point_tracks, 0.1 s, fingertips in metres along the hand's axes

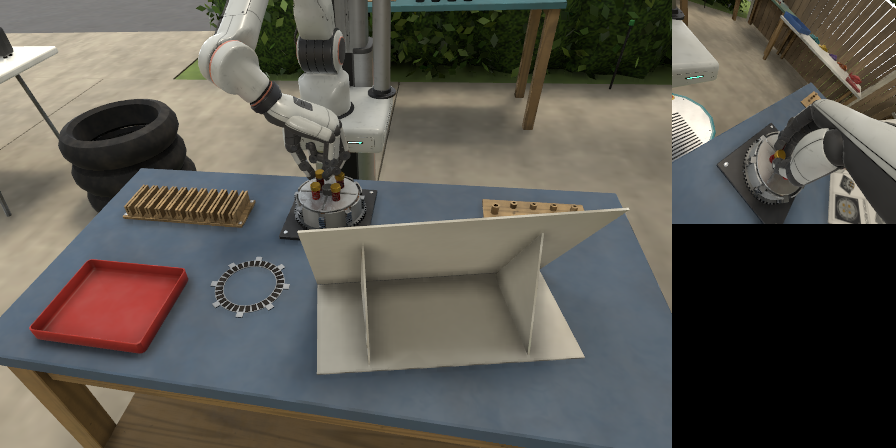R -38 -117 978, 8 77 63, 99 -15 5, 11, tips 22 50 176, 33 84 177, 9 83 176, -14 57 89, -30 57 80. Base. Camera 636, -7 -77 -64
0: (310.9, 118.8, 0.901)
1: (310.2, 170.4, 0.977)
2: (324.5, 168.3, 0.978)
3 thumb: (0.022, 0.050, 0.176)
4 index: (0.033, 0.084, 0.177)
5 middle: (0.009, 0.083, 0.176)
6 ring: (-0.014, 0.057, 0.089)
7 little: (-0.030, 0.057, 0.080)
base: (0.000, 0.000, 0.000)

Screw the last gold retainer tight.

0: (311.6, 118.8, 0.905)
1: (313.1, 168.9, 0.983)
2: (321.7, 169.9, 0.978)
3 thumb: (0.022, 0.062, 0.172)
4 index: (0.032, 0.081, 0.176)
5 middle: (0.009, 0.078, 0.176)
6 ring: (-0.014, 0.058, 0.085)
7 little: (-0.030, 0.058, 0.077)
base: (0.000, 0.000, 0.001)
